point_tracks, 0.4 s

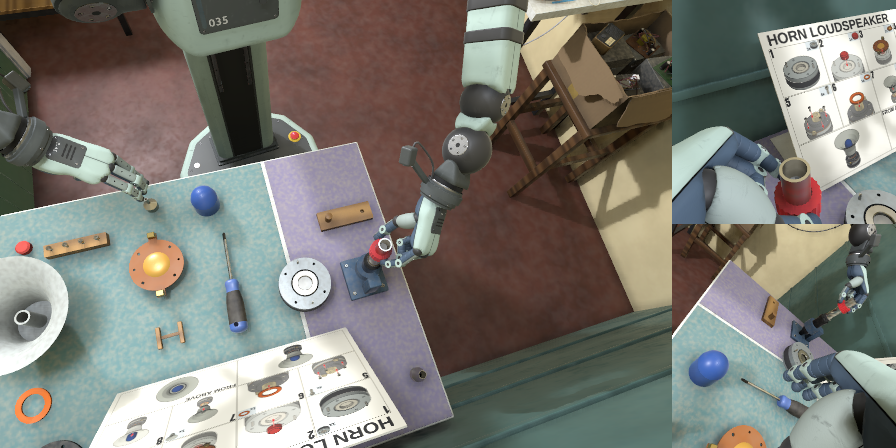R -355 -69 638, -10 35 93, 99 13 6, 81, tips 13 -10 103, 18 89 104, 3 89 105, -11 90 102. L 77 42 663, -73 36 59, -21 -93 31, 19, tips 12 -17 104, 12 -59 105, 6 -38 53, -9 -36 47. Base. Camera 807, 10 -34 -93
0: (71.4, 137.7, 0.526)
1: (76.8, 174.7, 0.635)
2: (142.2, 183.5, 0.641)
3: (0.013, -0.010, 0.103)
4: (0.018, 0.089, 0.104)
5: (0.003, 0.089, 0.105)
6: (-0.011, 0.090, 0.102)
10: (447.5, 222.8, 0.592)
11: (379.5, 237.6, 0.669)
12: (385.3, 260.2, 0.657)
13: (0.012, -0.017, 0.104)
14: (0.012, -0.059, 0.105)
15: (0.006, -0.038, 0.053)
16: (-0.009, -0.036, 0.047)
base: (0.000, 0.000, 0.000)

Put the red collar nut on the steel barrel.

0: (71.4, 137.7, 0.526)
1: (76.9, 174.6, 0.635)
2: (142.3, 183.5, 0.641)
10: (445.1, 225.4, 0.602)
11: (379.4, 243.9, 0.677)
12: (382.9, 257.7, 0.669)
13: (0.014, -0.035, 0.100)
14: (0.015, -0.041, 0.100)
